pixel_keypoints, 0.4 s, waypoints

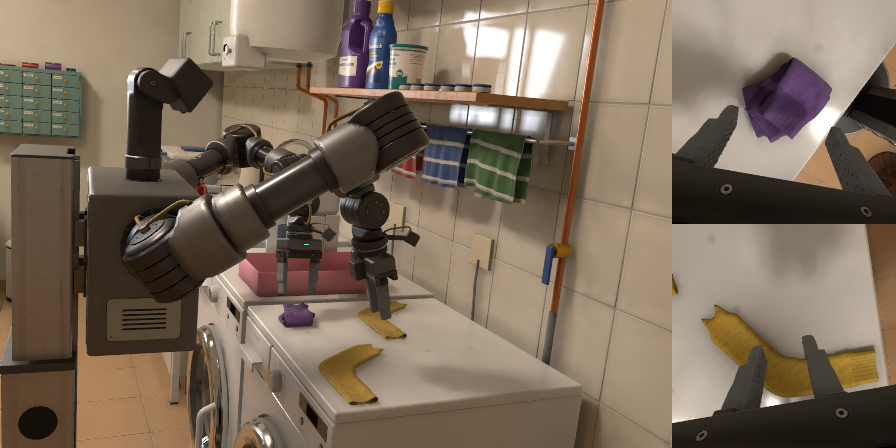R 88 169 1300, 16 95 27, 37 20 -91, 36. L -92 156 1588, -4 100 -4, -70 -6 -71, 85. Base. Camera 1375, 8 -98 -18

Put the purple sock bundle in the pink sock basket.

R534541500 L463526497440599500482600489 B500500500
